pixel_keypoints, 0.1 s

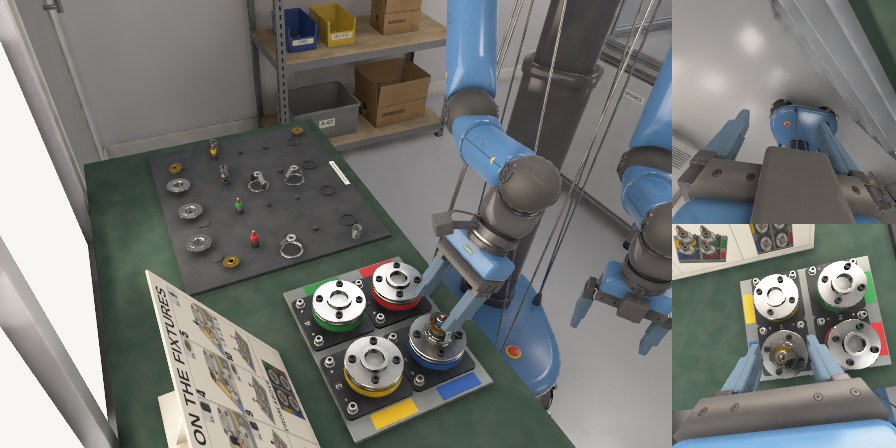R 154 123 748, -45 79 43, -42 -61 67, 62. L 447 174 811, -2 75 66, -87 -34 36, 94. Base. Camera 704, 2 -75 -66

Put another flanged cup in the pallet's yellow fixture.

R617507510589628512561570510 L803584500
